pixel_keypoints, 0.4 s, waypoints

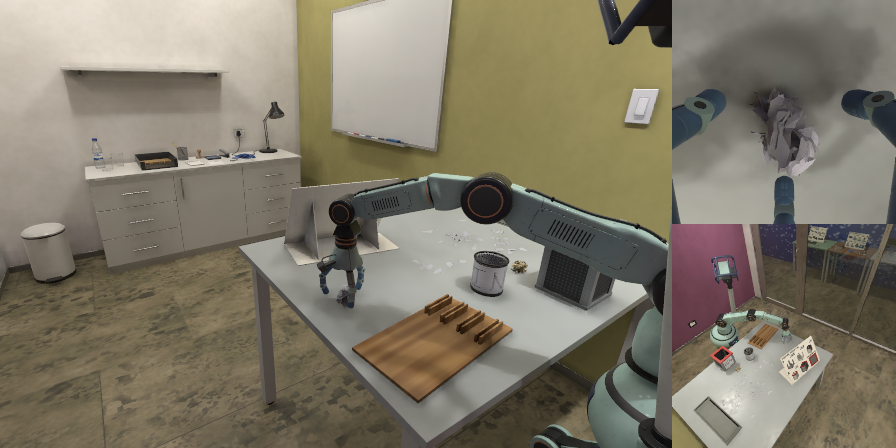R 26 196 1069, 0 93 36, -26 -35 90, 96, tips 0 -56 147, 48 28 146, -48 28 146. Base. Camera 594, 1 -93 -36

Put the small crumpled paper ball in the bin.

R509547502514618506503590498t500505500i496497500m504497500 B500500500
